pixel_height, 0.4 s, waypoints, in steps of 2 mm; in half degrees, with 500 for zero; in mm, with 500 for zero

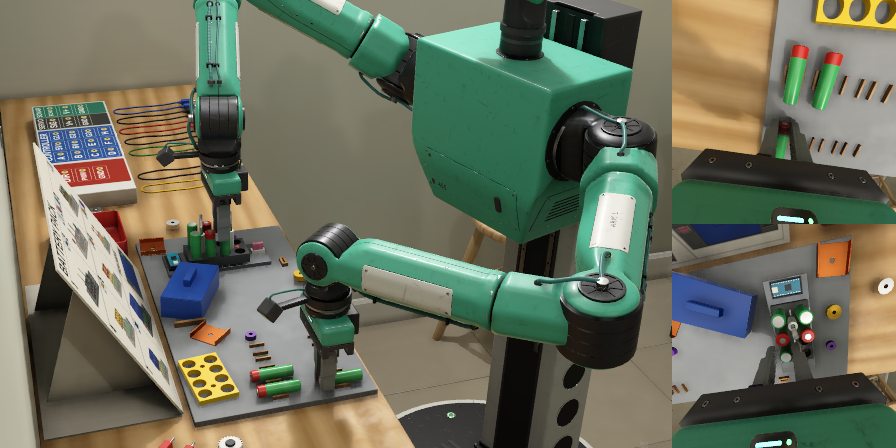R -174 833 1558, 0 100 0, -31 0 95, 23. L 11 891 1216, 0 100 0, -32 0 95, 17. Camera 1767, 1 46 89, 100 -3 0

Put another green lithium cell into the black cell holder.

R221228468 L324374439500500500483
